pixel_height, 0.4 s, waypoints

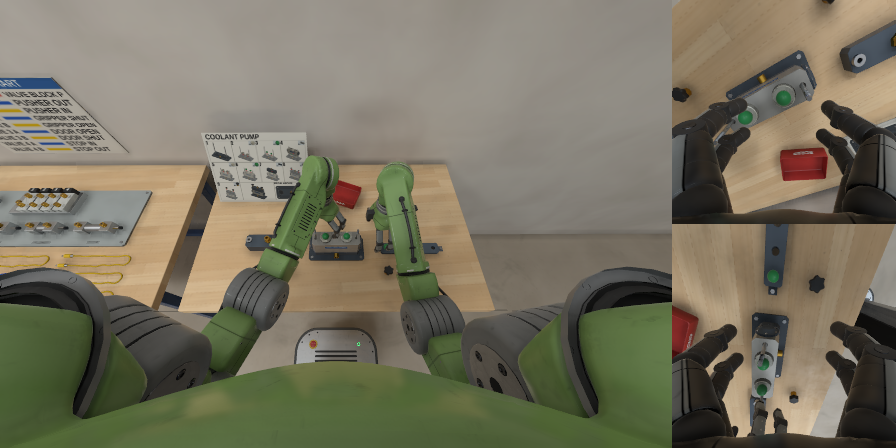R 138 649 342, 0 100 0, 15 0 -99, 99, tips 18 -58 147, 18 57 147, -18 57 147, -18 -57 147. L -38 659 374, 0 100 -1, -87 0 49, 77, tips 18 46 146, 18 -47 146, -18 -47 146, -18 47 147. Base. Head 0 60. Camera 857, 0 87 50, 100 0 0

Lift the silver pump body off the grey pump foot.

R365226208500509501478t500508500i500491499m500491499r500509499 L321225196500555500501t500500500i500499500m500500500r500500500 B500500500 E504495
